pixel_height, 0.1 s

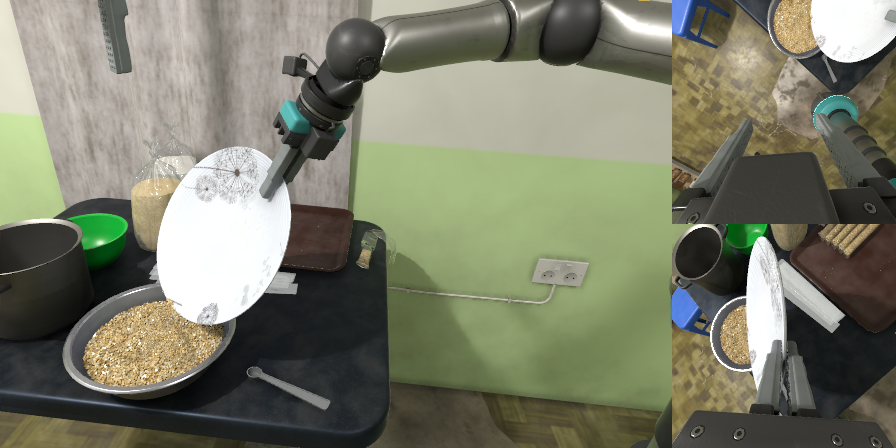R -80 244 563, -46 86 22, 77 27 58, 6. L -188 41 290, 0 100 0, 77 0 64, 80. Camera 510, 2 47 88, 100 -5 0

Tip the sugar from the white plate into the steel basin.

R258181278509489497495 L041055470500500500500
